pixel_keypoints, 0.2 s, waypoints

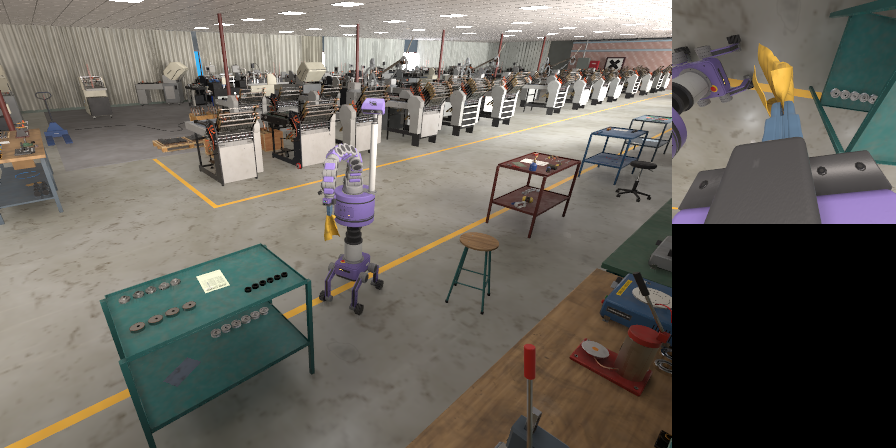R -44 -70 2399, 1 91 42, -52 37 -77, 2. Base. Camera 1256, 0 -90 -43

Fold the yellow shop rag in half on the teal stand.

R492459500493483498492484502 B534496487
